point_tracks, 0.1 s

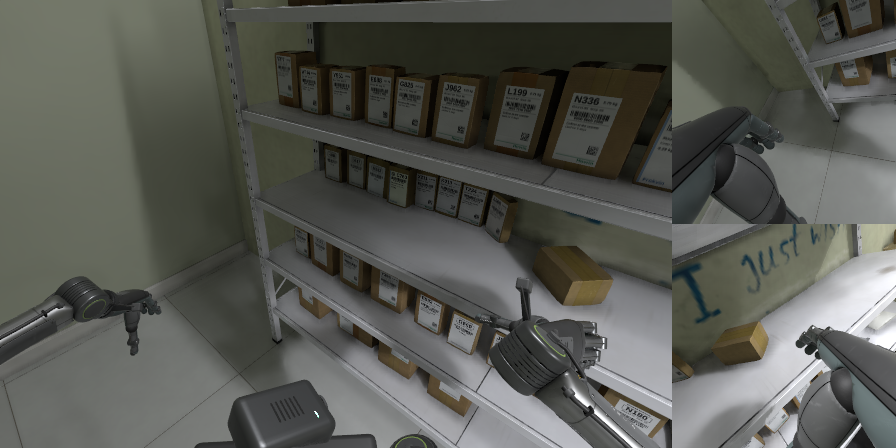R 380 194 688, 2 9 100, 99 10 -3, 114, tips 18 -44 125, 25 154 125, 5 155 126, -15 155 122, -37 149 99. L -519 284 945, 2 85 52, 4 52 -85, 114, tips 18 13 147, 25 -124 148, 5 -124 149, -15 -125 145, -33 -123 122. Camera 1515, -2 -85 -52
0: (565.9, 335.2, 0.568)
1: (492.8, 317.6, 0.690)
2: (561.3, 324.8, 0.686)
3: (0.018, -0.044, 0.125)
4: (0.025, 0.154, 0.125)
5: (0.005, 0.155, 0.126)
6: (-0.015, 0.155, 0.122)
7: (-0.037, 0.149, 0.099)
10: (129.8, 294.7, 0.882)
11: (132.9, 348.0, 0.888)
12: (154.1, 309.5, 1.002)
13: (0.018, 0.013, 0.147)
14: (0.025, -0.124, 0.148)
15: (0.005, -0.124, 0.149)
16: (-0.015, -0.125, 0.145)
17: (-0.033, -0.123, 0.122)

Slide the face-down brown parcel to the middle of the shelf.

0: (560.7, 319.5, 0.594)
1: (492.2, 306.3, 0.717)
2: (559.1, 312.8, 0.710)
3: (0.017, -0.044, 0.125)
4: (0.025, 0.154, 0.126)
5: (0.005, 0.154, 0.126)
7: (-0.037, 0.150, 0.098)
10: (129.9, 294.7, 0.883)
11: (133.0, 348.0, 0.888)
12: (154.1, 309.5, 1.002)
